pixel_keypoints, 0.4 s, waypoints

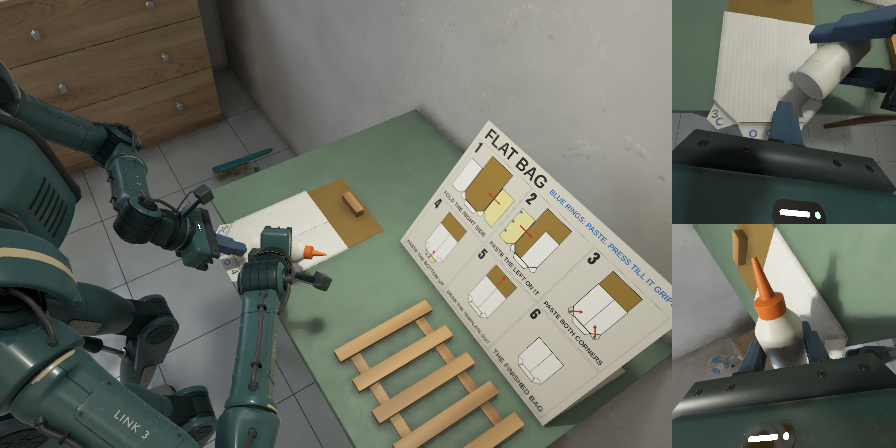R -97 43 941, 5 -20 98, -5 98 21, 45. L -187 48 961, 65 26 72, 35 74 -58, 0. Base. Camera 837, 1 -62 -79

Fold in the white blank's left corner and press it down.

R409582497423531498423572496 L332477542384522527384510527 B500500500
